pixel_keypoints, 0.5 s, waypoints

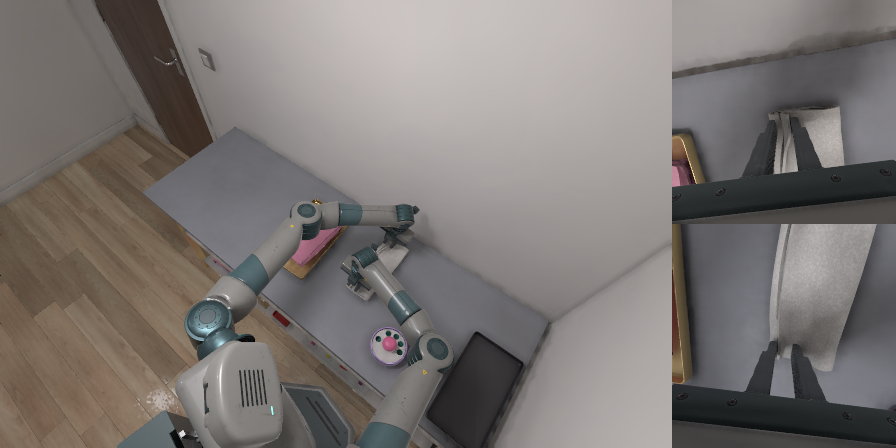R 67 233 1356, -10 46 88, 77 60 -23, 23. L 219 77 1459, -5 40 92, 78 59 -22, 23. Base. Camera 1283, -1 -56 -83

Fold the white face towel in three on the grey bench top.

R524578498515587498521595501 L561513498556532500551525497 B500500500
